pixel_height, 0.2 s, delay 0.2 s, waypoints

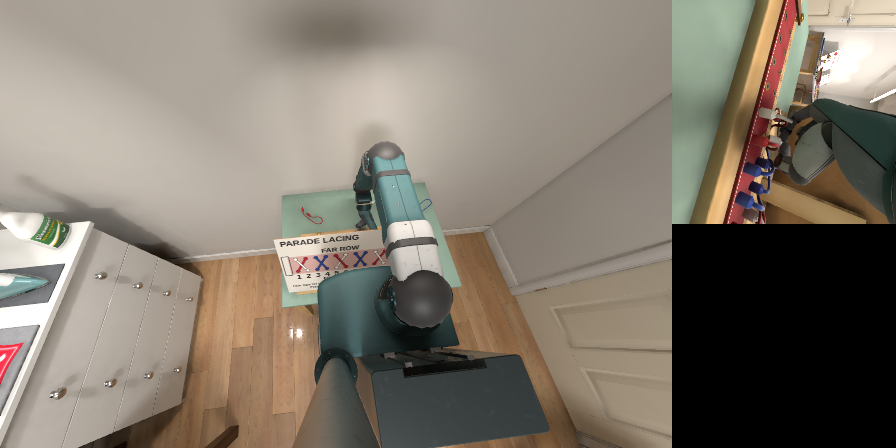R 106 915 383, -48 65 -59, 78 1 -63, 0, tips 16 40 105, 22 52 108, 7 45 63. Base. Head -6 63. Camera 964, 0 89 45, 100 0 0

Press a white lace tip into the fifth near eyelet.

R359237089499499501501t503505498i498494496m500500500 B500500500
